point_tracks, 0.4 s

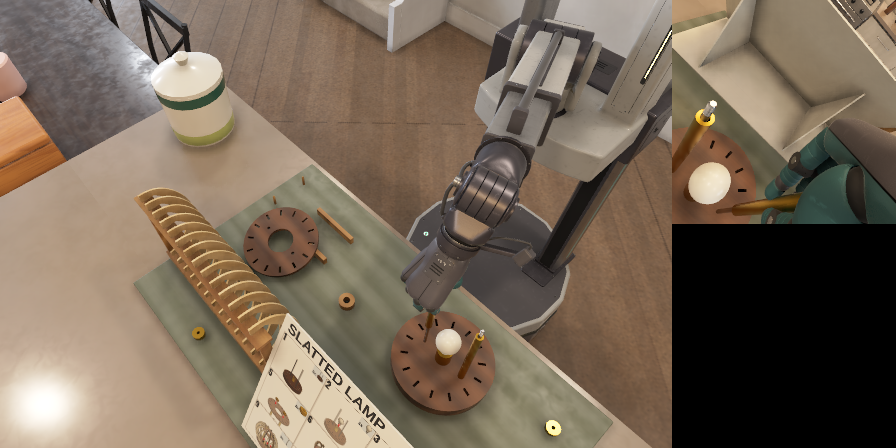R 165 130 831, 13 41 90, -69 70 -21, 0, tips 16 37 123, 24 56 121, 5 46 120, -8 28 64, -17 31 56. Base. Camera 1889, -5 -58 -81
0: (437.9, 279.1, 0.722)
1: (437.7, 296.6, 0.833)
2: (430.0, 305.3, 0.829)
3: (0.016, 0.037, 0.123)
4: (0.024, 0.056, 0.121)
5: (0.005, 0.046, 0.120)
6: (-0.008, 0.028, 0.064)
7: (-0.017, 0.031, 0.056)
base: (0.000, 0.000, 0.000)

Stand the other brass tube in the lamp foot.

0: (437.8, 282.9, 0.731)
1: (437.4, 299.6, 0.841)
2: (429.8, 308.3, 0.837)
3: (0.017, 0.049, 0.118)
4: (0.022, 0.046, 0.118)
5: (0.005, 0.044, 0.118)
6: (-0.008, 0.028, 0.062)
7: (-0.016, 0.031, 0.057)
